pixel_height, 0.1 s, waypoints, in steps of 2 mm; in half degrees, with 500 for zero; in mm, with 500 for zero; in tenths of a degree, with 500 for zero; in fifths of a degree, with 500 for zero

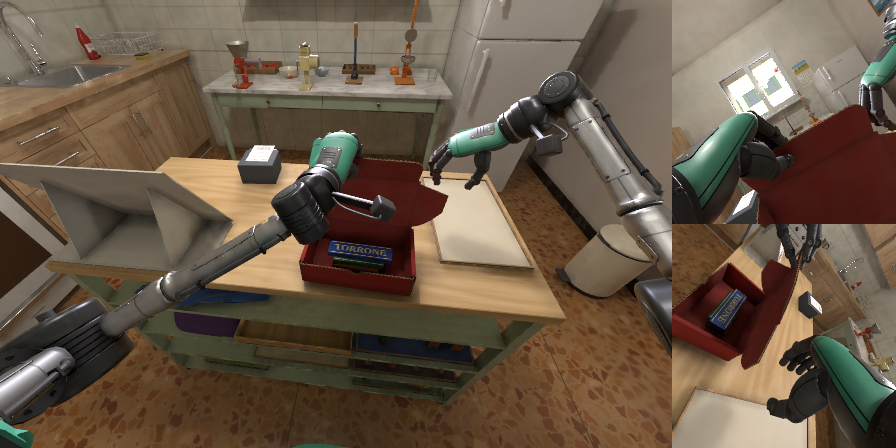R 256 325 478, 3 99 16, -94 -2 33, 50, tips 15 14 124, 21 79 126, 4 79 125, -13 80 122, -27 82 109. L 35 266 451, 28 65 71, -13 75 -65, 0, tips 15 -42 124, 21 -55 125, 4 -54 125, -13 -54 122, -27 -58 109. Base. Head 6 39. Camera 1340, -1 69 73, 100 1 0

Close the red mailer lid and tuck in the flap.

R452180507500501500499t500500500m500499500 L353173527520499495500t503475489i499513495m500507497r501505498l500503500 B500500499 E499500
